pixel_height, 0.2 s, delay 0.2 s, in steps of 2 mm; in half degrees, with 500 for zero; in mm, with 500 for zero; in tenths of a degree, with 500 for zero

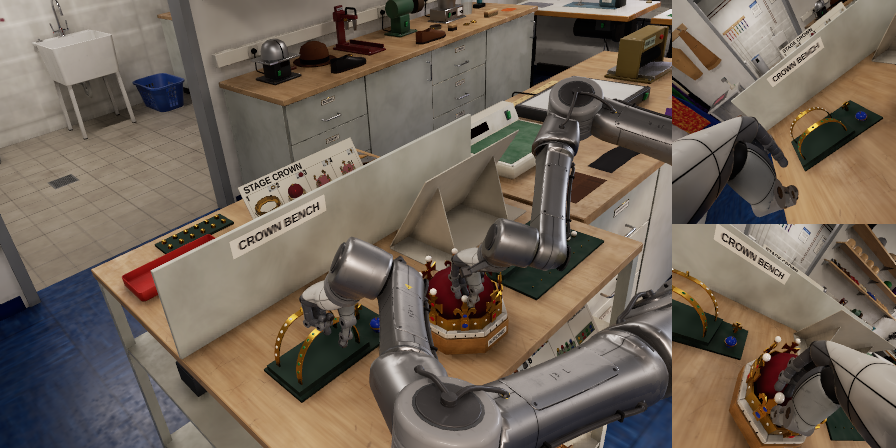R 193 782 981, -3 100 4, -32 -5 94, 20, tips 16 33 134, 25 68 135, 7 69 135, -11 43 71. L -80 696 800, 0 100 0, 67 0 -74, 16, tips 15 -28 134, 17 -73 135, 7 -47 80, -11 -44 71. Base. Camera 1797, -6 50 86, 99 11 0

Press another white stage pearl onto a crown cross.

R468282522500503500499t500500500i500500500m500500500r500500500 L334333550500500500499t500500500i500500500m500500499r500500499
